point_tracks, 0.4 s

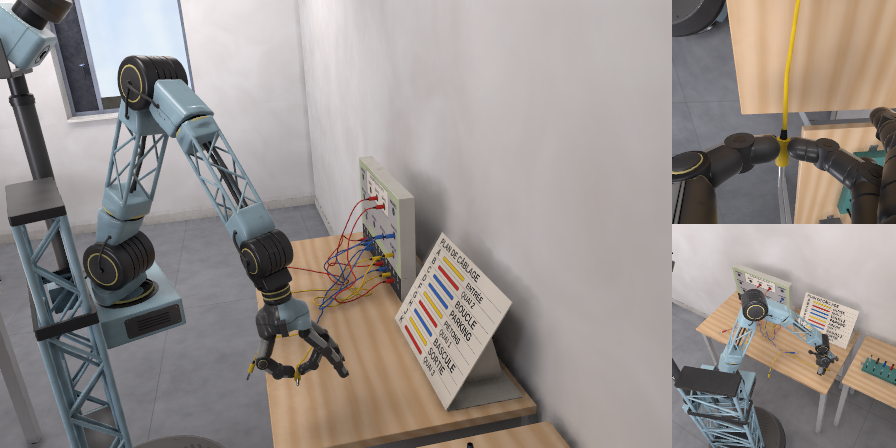R -83 320 1171, 20 94 28, 97 -23 7, 6, tips 0 -16 158, 30 96 176, 0 13 161, -30 96 176. Base. Camera 888, -7 -93 -37
0: (283.5, 322.3, 1.138)
1: (290.5, 373.5, 1.170)
2: (302.2, 370.5, 1.172)
3: (0.000, -0.016, 0.158)
4: (0.030, 0.096, 0.176)
5: (0.000, 0.013, 0.161)
6: (-0.030, 0.096, 0.176)
base: (0.000, 0.000, 0.000)

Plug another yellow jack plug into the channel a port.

0: (297.1, 319.5, 1.097)
1: (305.3, 372.2, 1.130)
2: (314.7, 369.5, 1.133)
3: (0.000, -0.002, 0.150)
4: (0.030, 0.095, 0.176)
5: (0.000, -0.007, 0.148)
